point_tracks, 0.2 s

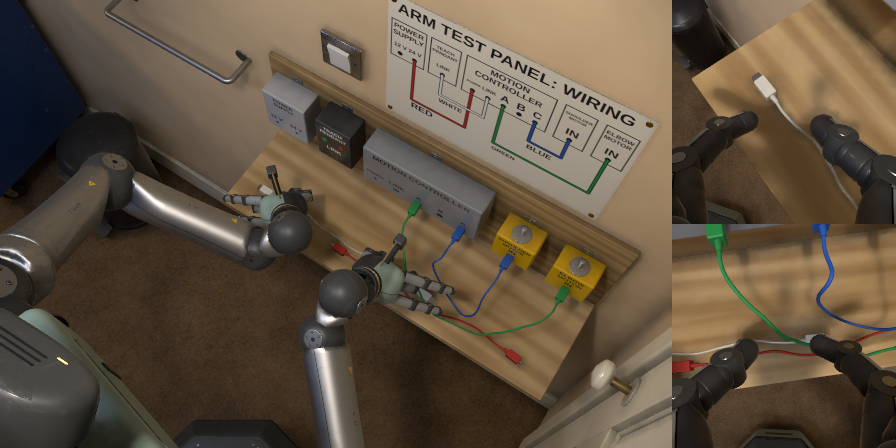R 119 81 1330, 46 -12 88, 77 54 -33, 37, tips 0 -28 145, 23 102 129, 0 27 146, -23 102 129. L -115 -56 1464, -16 -31 94, 97 -23 9, 38, tips 0 29 145, 23 -103 129, 0 -27 146, -23 -103 129. Base. Camera 1395, -5 -42 -91
0: (372.2, 278.8, 1.225)
1: (386.7, 257.9, 1.340)
2: (411.3, 275.2, 1.321)
3: (0.000, -0.028, 0.145)
4: (0.023, 0.102, 0.129)
5: (0.000, 0.027, 0.146)
6: (-0.023, 0.102, 0.129)
10: (284.0, 212.6, 1.352)
11: (292.3, 192.2, 1.467)
12: (264.8, 198.5, 1.462)
13: (0.000, 0.029, 0.145)
14: (0.023, -0.103, 0.129)
15: (0.000, -0.027, 0.146)
16: (-0.023, -0.103, 0.129)
base: (0.000, 0.000, 0.000)

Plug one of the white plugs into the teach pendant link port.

0: (366.4, 284.4, 1.224)
1: (381.3, 263.7, 1.340)
2: (405.7, 281.4, 1.321)
3: (0.000, -0.028, 0.144)
4: (0.023, 0.103, 0.129)
10: (292.4, 211.4, 1.382)
11: (294.8, 192.3, 1.498)
12: (268.7, 201.6, 1.490)
13: (0.000, 0.028, 0.145)
15: (0.000, -0.026, 0.147)
16: (-0.023, -0.102, 0.129)
